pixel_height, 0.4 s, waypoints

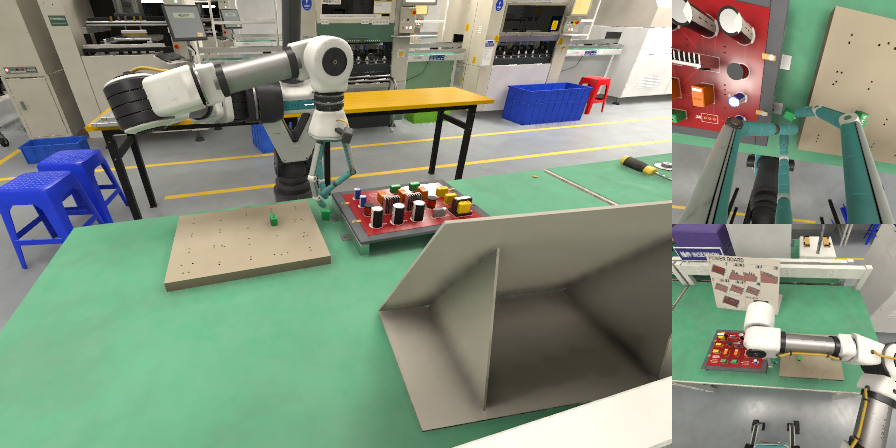R -14 362 698, 0 100 0, -100 0 7, 31, tips 0 17 183, 21 12 200, -21 12 200. Base. Camera 398, 0 53 85, 100 0 0

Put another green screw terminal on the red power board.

R330210003500501500509t500515489i500500500m500500500 B500500500
